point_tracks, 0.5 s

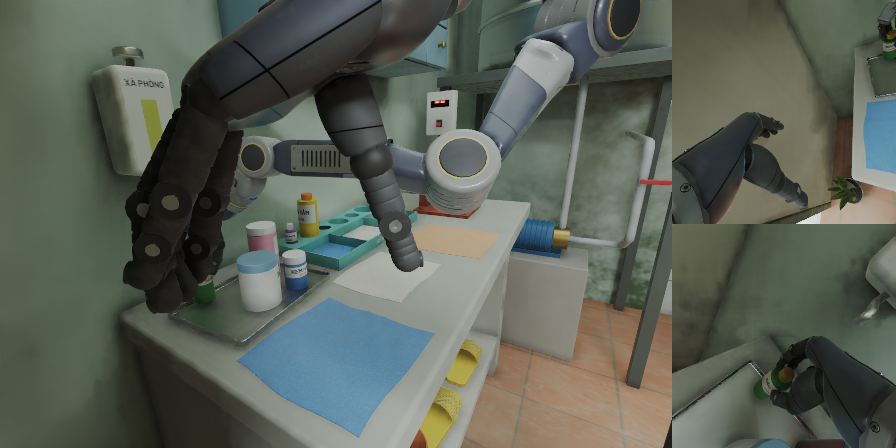R -249 77 593, -8 95 31, -98 -13 14, 31, tips 15 23 124, 24 70 126, 6 69 124, -10 40 60, -21 40 54. L -20 19 176, 6 96 29, 100 -7 4, 96, tips 15 12 123, 21 -106 124, 4 -106 125, -13 -107 122, -28 -104 102. Base. Camera 312, -5 -96 -29
0: (195.8, 201.6, 0.556)
1: (212.0, 267.0, 0.590)
2: (186.4, 262.9, 0.597)
3: (0.015, 0.023, 0.124)
4: (0.024, 0.070, 0.126)
5: (0.006, 0.069, 0.124)
6: (-0.010, 0.040, 0.060)
7: (-0.021, 0.040, 0.054)
10: (273.1, 3.9, 0.141)
11: (403.4, 249.8, 0.179)
12: (189.8, 266.4, 0.174)
13: (0.015, 0.012, 0.123)
14: (0.021, -0.106, 0.124)
15: (0.004, -0.106, 0.125)
16: (-0.013, -0.107, 0.122)
17: (-0.028, -0.104, 0.102)
base: (0.000, 0.000, 0.000)

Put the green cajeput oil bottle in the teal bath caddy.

0: (220.8, 154.5, 0.574)
1: (233.9, 220.1, 0.607)
2: (217.5, 218.1, 0.616)
3: (0.018, 0.046, 0.118)
4: (0.022, 0.057, 0.123)
5: (0.006, 0.060, 0.122)
6: (-0.011, 0.041, 0.057)
7: (-0.021, 0.041, 0.051)
10: (274.4, 3.4, 0.141)
11: (404.0, 249.3, 0.179)
12: (190.6, 265.6, 0.174)
